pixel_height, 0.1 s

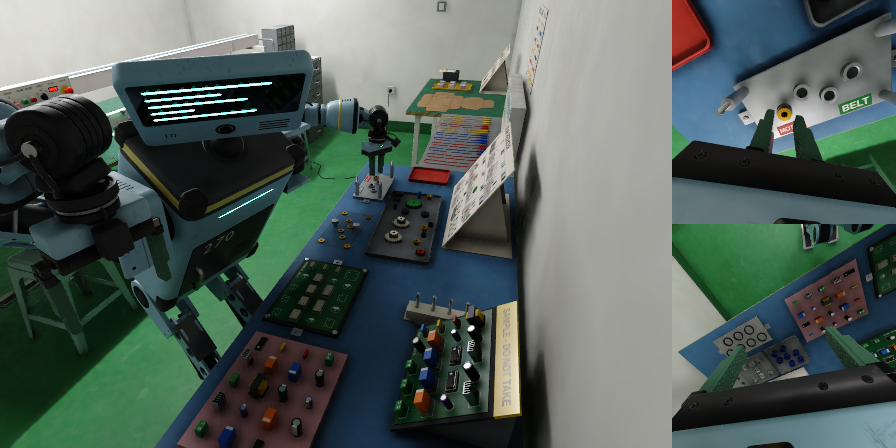R -280 337 407, 0 100 0, 58 0 81, 110. L 140 632 1469, 0 100 0, -83 0 -56, 28. Base. Camera 682, -1 51 86, 100 2 0

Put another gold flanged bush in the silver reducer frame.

R120294345 L376161087500501500500 B500500500
